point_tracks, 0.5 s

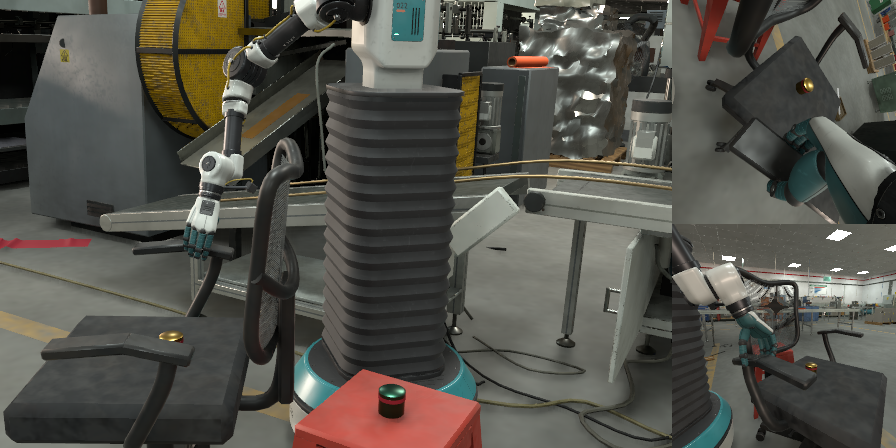R -352 68 1807, -26 83 49, 2 51 -86, 46, tips 15 14 124, 21 75 125, 4 73 125, -12 77 122, -28 73 109. Camera 1165, 3 -97 -26
0: (210.6, 210.8, 1.749)
1: (204.6, 242.1, 1.836)
2: (200.9, 255.5, 1.779)
3: (0.015, 0.014, 0.124)
4: (0.021, 0.075, 0.125)
5: (0.004, 0.073, 0.125)
6: (-0.012, 0.077, 0.122)
7: (-0.028, 0.073, 0.109)

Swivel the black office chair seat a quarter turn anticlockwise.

0: (202.4, 209.9, 1.754)
1: (194.9, 242.9, 1.832)
2: (192.9, 253.2, 1.789)
3: (0.015, 0.049, 0.115)
4: (0.021, 0.054, 0.120)
5: (0.004, 0.062, 0.122)
6: (-0.012, 0.072, 0.121)
7: (-0.027, 0.069, 0.109)
